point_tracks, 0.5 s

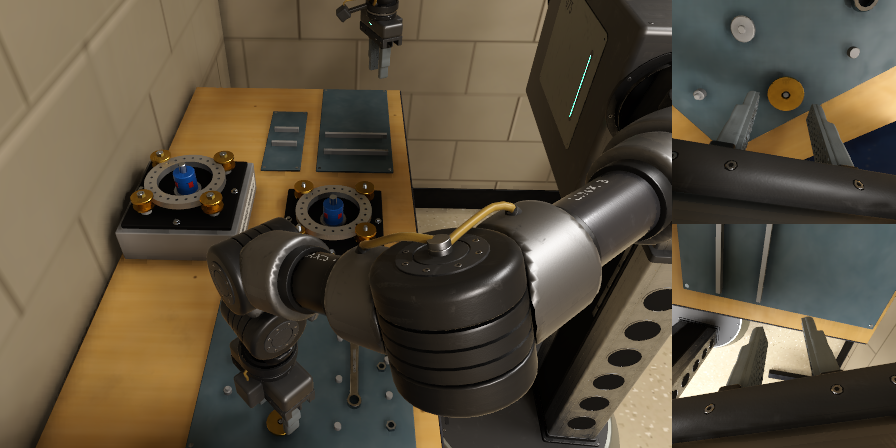R 96 -355 1214, 0 74 68, -41 -62 67, 36. L -80 252 725, 0 73 68, 68 50 -53, 49. Base. Camera 727, 0 -73 -68
0: (380.4, 14.7, 1.133)
1: (383.0, 72.6, 1.196)
2: (371.7, 62.3, 1.233)
10: (268.9, 358.7, 0.644)
11: (292.3, 425.7, 0.707)
12: (260.8, 391.1, 0.744)
base: (0.000, 0.000, 0.000)

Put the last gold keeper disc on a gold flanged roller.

0: (380.4, 14.8, 1.133)
1: (383.0, 72.6, 1.196)
2: (371.7, 62.3, 1.233)
10: (270.5, 364.1, 0.651)
11: (293.3, 429.8, 0.715)
12: (262.0, 395.4, 0.751)
